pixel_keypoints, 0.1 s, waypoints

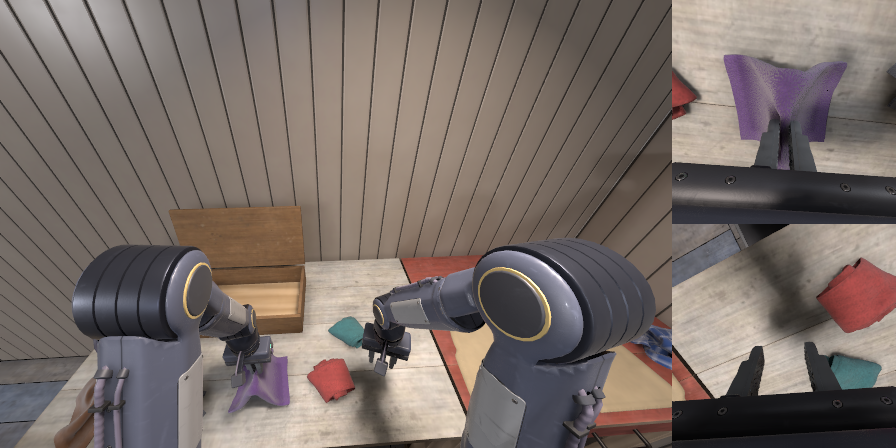R 123 368 606, 0 83 56, -96 -15 23, 42. L -225 409 635, 1 83 56, -100 5 -7, 10. Base. Camera 796, 0 -83 -56

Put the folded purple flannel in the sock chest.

R550664499554706501534696498 L406661448412698454421697453 B500500500
